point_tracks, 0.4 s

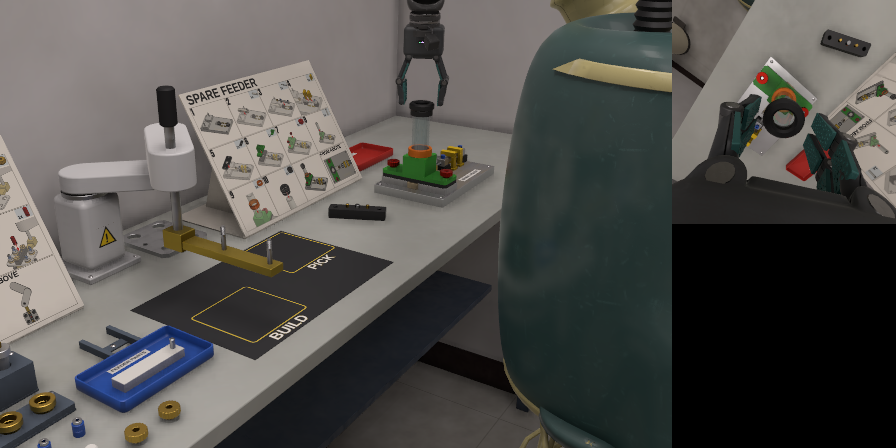R 183 -273 1635, 0 92 38, -98 -7 17, 67. Base. Camera 1449, 0 -92 -38
0: (423.1, 37.8, 1.589)
1: (441.6, 95.7, 1.628)
2: (400.4, 94.2, 1.643)
base: (0.000, 0.000, 0.000)

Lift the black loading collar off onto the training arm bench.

0: (423.4, 44.9, 1.594)
1: (441.8, 102.5, 1.633)
2: (400.8, 100.9, 1.648)
